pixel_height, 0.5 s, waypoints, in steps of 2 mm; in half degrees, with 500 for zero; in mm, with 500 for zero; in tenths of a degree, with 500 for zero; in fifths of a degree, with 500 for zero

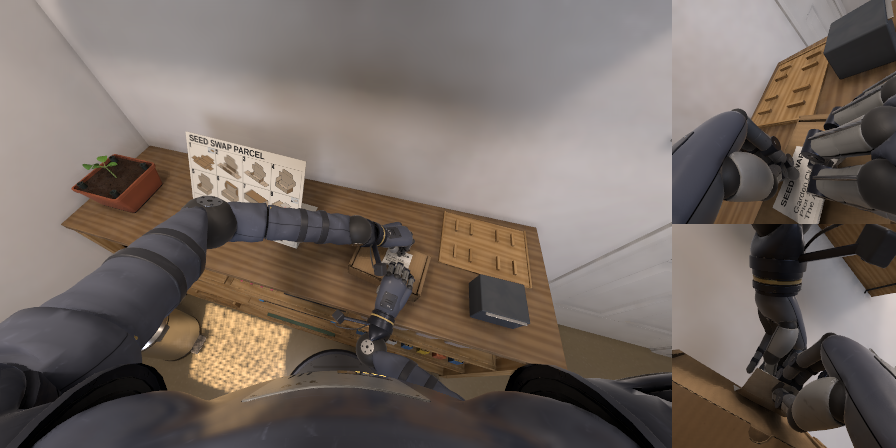R 166 636 275, 38 49 78, 22 -87 44, 0, tips 17 48 120, 22 56 125, 5 54 124, -12 51 122, -28 53 110. L 193 643 331, 22 97 7, -93 23 -27, 0, tips 13 -57 118, 21 -43 122, 4 -52 126, -13 -51 121, -28 -53 109. Base. Head 0 56. Camera 1548, 0 83 56, 100 0 0

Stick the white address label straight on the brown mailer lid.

R393268456500500500501t500521488i497474486m500491495r500500500l500500500 L398253448t507478484i499514492m501513493r500500500l500500500 B500500500
